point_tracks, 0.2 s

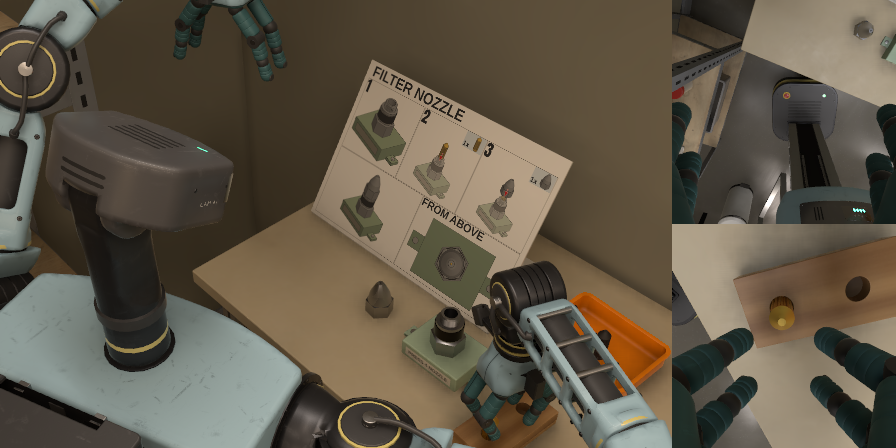R 221 249 1104, 1 76 64, 91 -27 31, 37, tips 18 -27 131, 19 27 131, -19 26 131, -19 -27 131. L -141 -225 1117, 0 77 64, 90 28 -32, 112, tips 19 66 131, 19 -66 131, -19 -66 131, -19 66 131. Base. Camera 992, 0 -77 -64
0: (515.2, 351.7, 1.026)
1: (484.8, 420.2, 1.095)
2: (521.7, 405.2, 1.112)
3: (0.018, -0.027, 0.131)
4: (0.019, 0.027, 0.131)
5: (-0.019, 0.026, 0.131)
6: (-0.019, -0.027, 0.131)
10: (221.0, -33.8, 1.040)
11: (272.1, 64.0, 1.096)
12: (186.4, 43.1, 1.139)
13: (0.019, 0.066, 0.131)
14: (0.019, -0.066, 0.131)
15: (-0.019, -0.066, 0.131)
16: (-0.019, 0.066, 0.131)
base: (0.000, 0.000, 0.000)

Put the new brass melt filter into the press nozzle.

0: (513.7, 354.7, 1.026)
1: (482.7, 423.2, 1.094)
2: (519.6, 408.5, 1.112)
6: (-0.019, -0.026, 0.131)
10: (221.3, -33.8, 1.041)
11: (272.4, 63.9, 1.096)
12: (186.6, 43.1, 1.139)
